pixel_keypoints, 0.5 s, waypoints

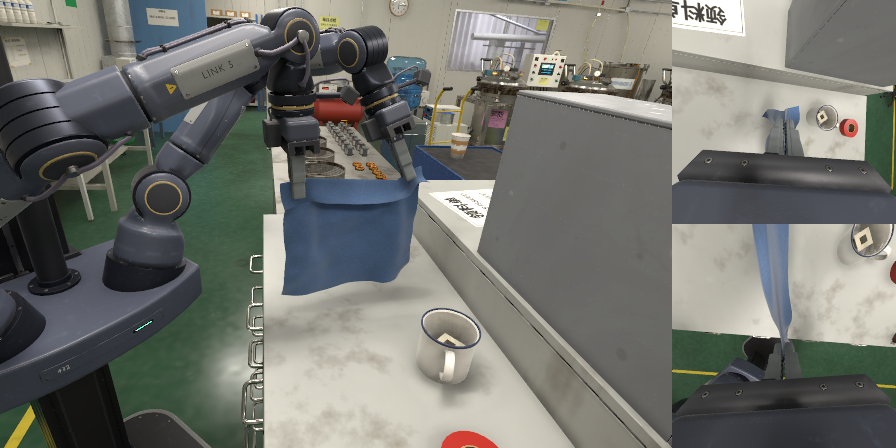R -62 -56 614, 1 89 45, 34 42 -84, 3. L 129 -91 680, 38 90 22, 16 17 -97, 3. Camera 456, 6 -90 -43

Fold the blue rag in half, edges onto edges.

R459339487461449486465455493 L547332511575425485571426494
